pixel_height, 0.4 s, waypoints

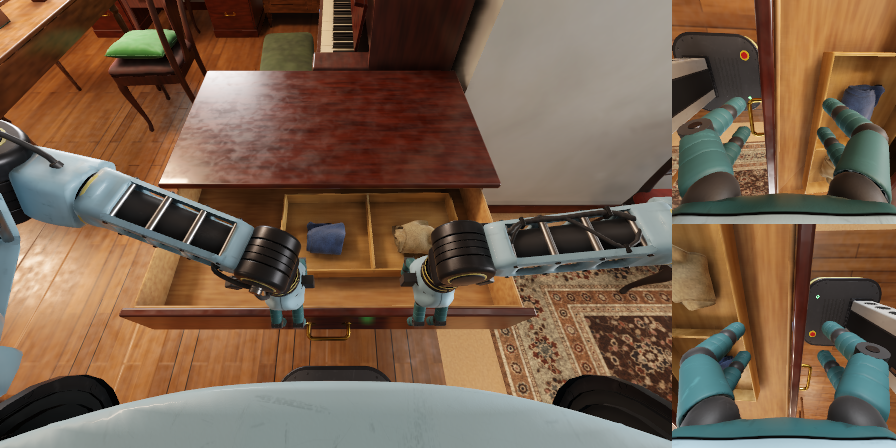R 161 540 172, 1 100 7, 1 7 -100, 80, tips 18 -48 131, 19 48 131, -19 48 131, -19 -48 131. L -85 540 170, 0 99 10, -2 -10 99, 80, tips 19 48 131, 19 -48 131, -19 -48 131, -19 48 131. Base. Head 0 58. Camera 706, 0 85 53, 100 0 0

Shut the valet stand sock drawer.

R416294166500500500499i500500500m500500500r500500500 L292295166500500500501t500500500m500500500r500500500 B451512500
